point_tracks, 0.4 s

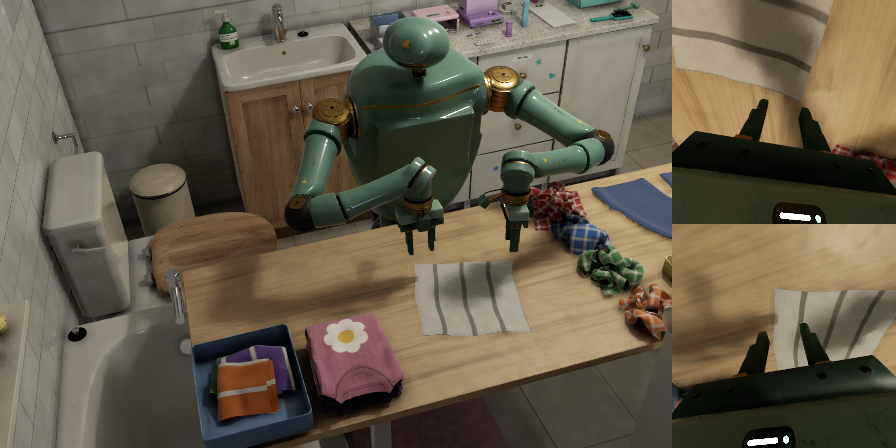R 216 59 1767, 11 83 55, 97 -20 12, 44. L 446 43 1761, 7 84 53, 2 -54 84, 44. Base. Camera 1243, -7 -78 -62
0: (418.0, 206.6, 1.702)
1: (407.9, 248.8, 1.764)
2: (431.8, 243.7, 1.771)
10: (514.2, 199.4, 1.696)
11: (508.3, 233.1, 1.788)
12: (513.3, 247.2, 1.734)
base: (0.000, 0.000, 0.000)

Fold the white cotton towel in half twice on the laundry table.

0: (419.2, 209.1, 1.687)
1: (407.7, 249.1, 1.758)
2: (433.0, 248.6, 1.750)
10: (515.2, 203.0, 1.682)
11: (509.5, 236.4, 1.774)
12: (514.4, 250.9, 1.721)
